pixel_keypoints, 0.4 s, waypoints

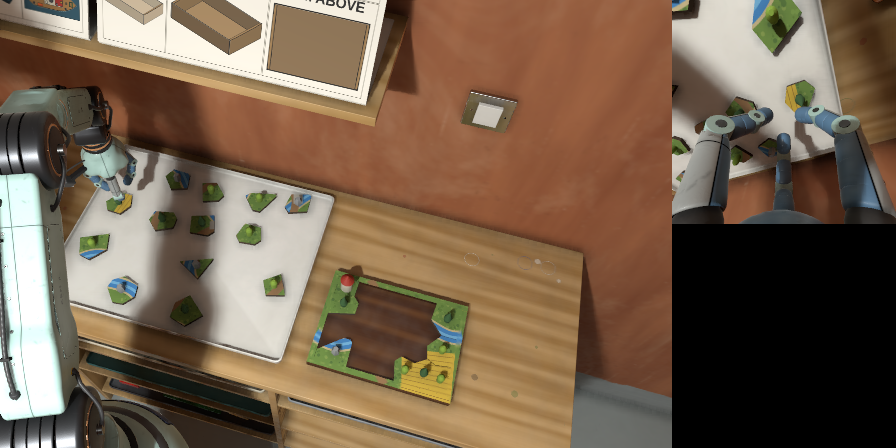R -474 -80 1314, -4 53 85, -37 -80 48, 30, tips 0 -23 146, 20 11 146, -20 11 146. Base. Camera 1200, 4 -52 -85

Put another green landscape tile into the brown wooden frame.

R259393516278458514271429515t500500501i500501500m499500500 B500500500
